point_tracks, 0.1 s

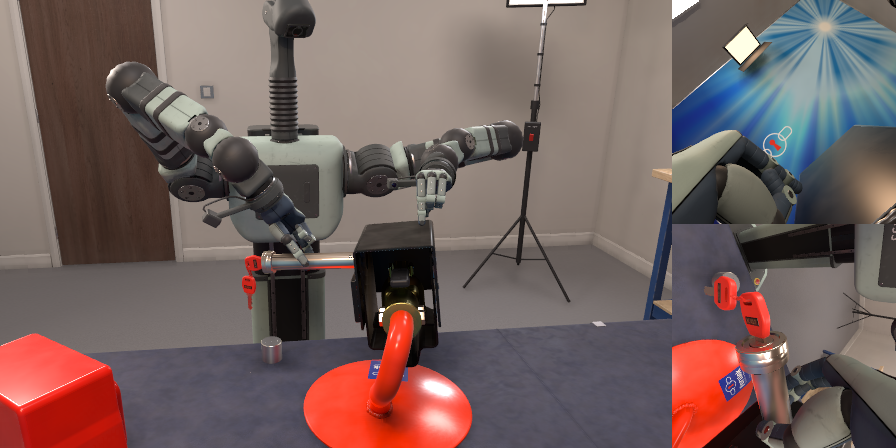R -49 61 895, 55 81 -21, 20 12 97, 20, tips 12 24 104, 20 55 106, 6 57 106, -9 36 47. L 139 -7 862, -16 88 -45, 16 47 87, 0, tips 17 -37 68, 14 -40 105, 5 -37 62, -9 -34 56. Camera 565, 0 -95 -30
0: (267.1, 202.1, 0.920)
1: (302.1, 259.6, 0.876)
2: (308.1, 260.8, 0.914)
3: (0.012, 0.024, 0.104)
4: (0.020, 0.055, 0.106)
5: (0.006, 0.057, 0.106)
6: (-0.009, 0.036, 0.047)
10: (428.7, 156.5, 0.915)
11: (422.4, 221.7, 0.871)
12: (422.1, 215.7, 0.853)
13: (0.017, -0.037, 0.068)
14: (0.014, -0.040, 0.105)
15: (0.005, -0.037, 0.062)
16: (-0.009, -0.034, 0.056)

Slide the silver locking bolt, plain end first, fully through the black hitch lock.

0: (270.1, 200.8, 0.919)
1: (306.5, 258.4, 0.882)
2: (310.2, 259.3, 0.907)
3: (0.012, 0.042, 0.098)
4: (0.018, 0.044, 0.102)
5: (0.005, 0.047, 0.102)
10: (428.5, 156.3, 0.916)
11: (422.2, 221.5, 0.871)
12: (422.0, 215.5, 0.853)
13: (0.018, -0.037, 0.068)
14: (0.014, -0.041, 0.105)
